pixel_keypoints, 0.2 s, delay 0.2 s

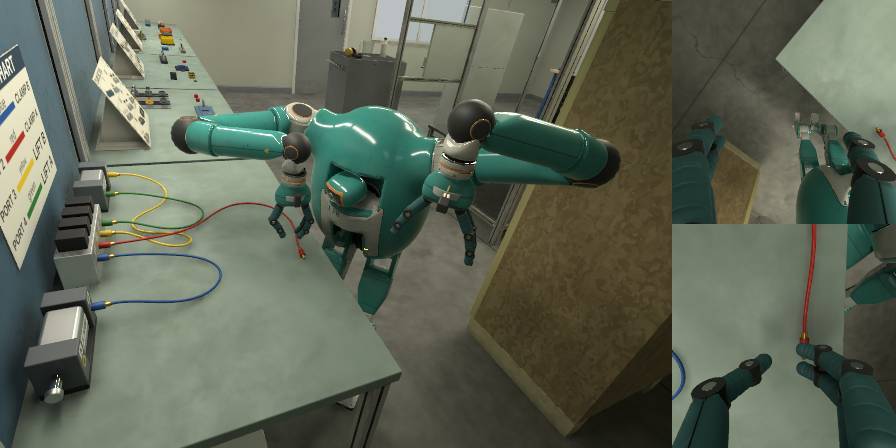R -120 21 977, -12 84 53, 93 -9 35, 26, tips 0 -22 146, 12 21 147, -12 21 146. L 187 35 713, -12 84 53, -89 -33 31, 126, tips 0 75 145, 12 -74 147, -12 -74 147. Base. Camera 629, 12 -84 -53

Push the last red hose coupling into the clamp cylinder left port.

R457451500447512501461509499t500500500i500500500m500500500 L612443500 B495505500
